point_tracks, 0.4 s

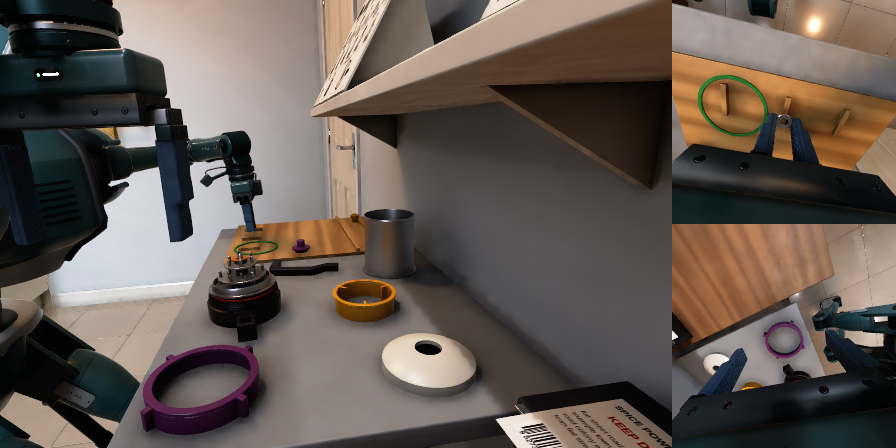R -179 1 296, 4 97 25, -100 2 6, 110. L -221 4 994, 13 96 25, -13 -24 96, 21. Base. Camera 286, -4 -97 -25
0: (70.3, 57.3, 0.266)
1: (184.8, 222.6, 0.292)
2: (22.6, 226.5, 0.300)
10: (241.1, 178.8, 0.964)
11: (250.5, 222.7, 1.014)
12: (249.2, 226.5, 0.974)
base: (0.000, 0.000, 0.000)

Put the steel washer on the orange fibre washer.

0: (70.4, 57.4, 0.266)
1: (184.9, 222.7, 0.292)
2: (22.6, 226.6, 0.300)
10: (238.8, 172.1, 0.896)
11: (249.7, 219.9, 0.942)
12: (246.9, 223.3, 0.908)
